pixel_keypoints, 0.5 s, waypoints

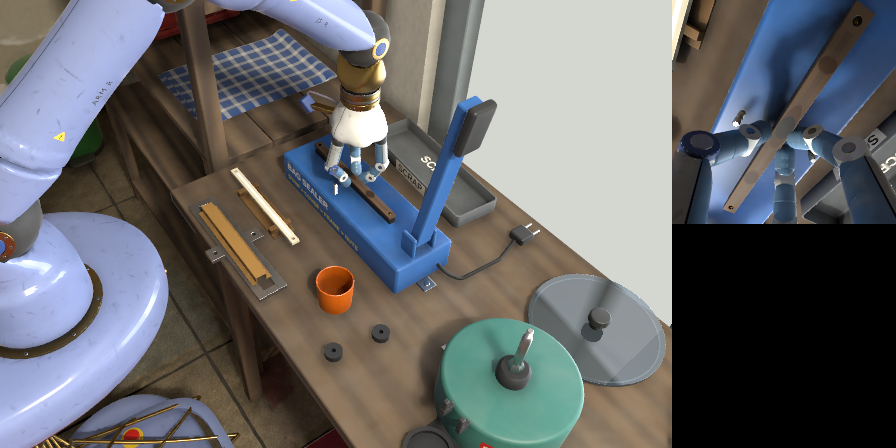R 34 -83 1015, -1 68 73, 82 -41 39, 12, tips 0 -20 146, 8 6 146, -9 6 146. Base. Camera 1562, 0 -69 -73

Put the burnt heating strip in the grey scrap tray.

R523316476515410480525402476t500505498i499496499m501497499 B500500500
